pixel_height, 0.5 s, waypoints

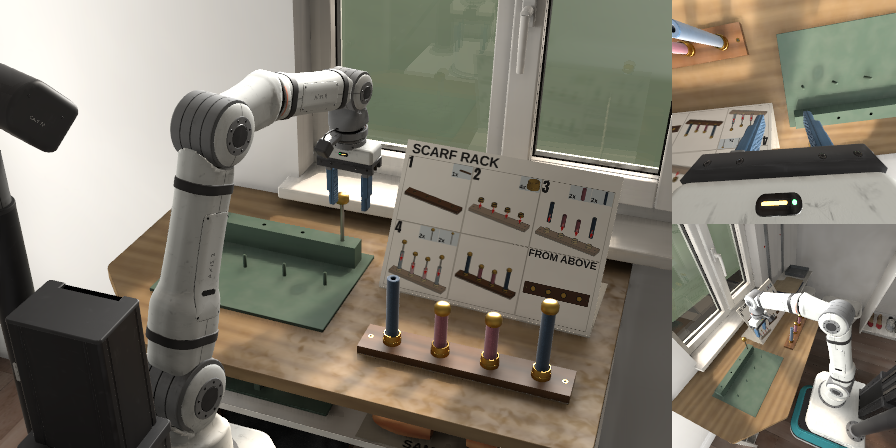R 16 824 1490, 1 100 0, -90 1 43, 55. Base. Camera 1038, -1 51 86, 100 1 0

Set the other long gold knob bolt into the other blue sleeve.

R338187194500491501500 B500500500
